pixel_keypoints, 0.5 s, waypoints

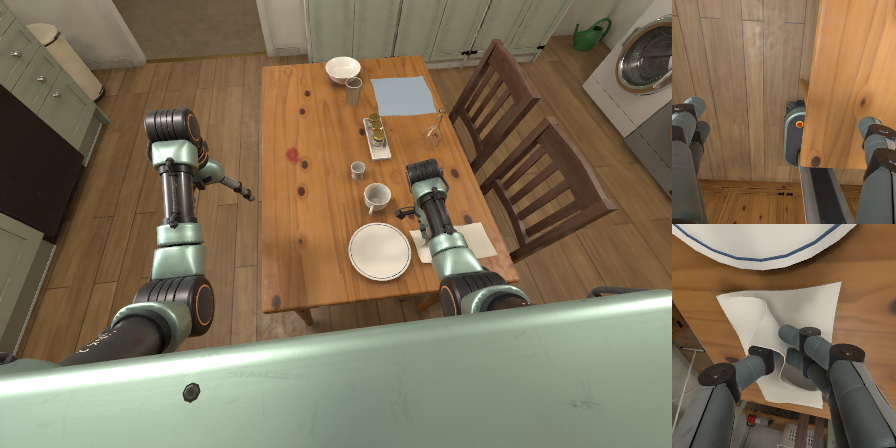R 279 32 843, 30 64 71, -7 -73 68, 0, tips 0 -6 147, 12 4 147, -12 7 148. L -296 -62 719, 0 47 88, 99 -11 6, 126, tips 0 75 145, 12 -74 147, -12 -74 147. Camera 1555, 0 -47 -88

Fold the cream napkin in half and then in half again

R587474502591518501589511501t500512494i500491496m500491496 L366416500
